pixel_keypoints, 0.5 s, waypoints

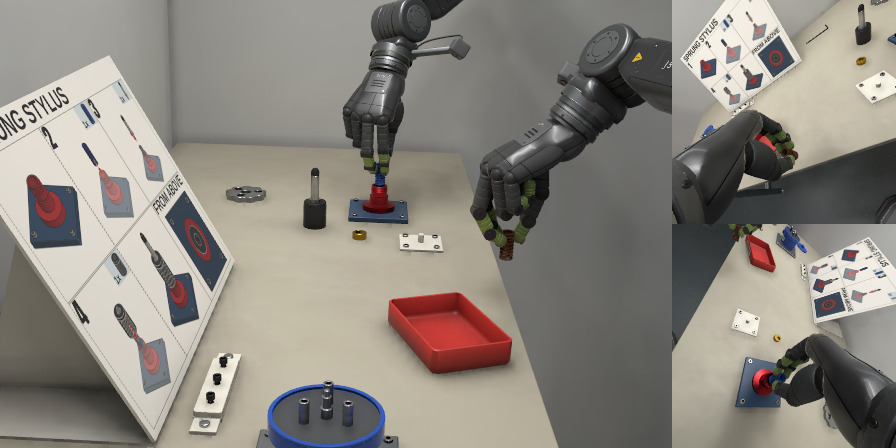R 67 -91 1327, -2 92 38, -40 34 -85, 7, tips 16 32 124, 24 53 125, 6 55 125, -11 43 56, -22 42 51. L 200 10 1014, -3 95 32, 99 -1 11, 8, tips 15 -35 124, 24 -56 125, 6 -58 125, -10 -43 56, -22 -41 51. Base. Camera 427, 3 -94 -33

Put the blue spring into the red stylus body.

R545296500544409498540414502t501509498i499495498m500497499r501499500l501499501 L680360500679511500662511500t501491497i499504499m500504499r500500500l500500500 B500500500
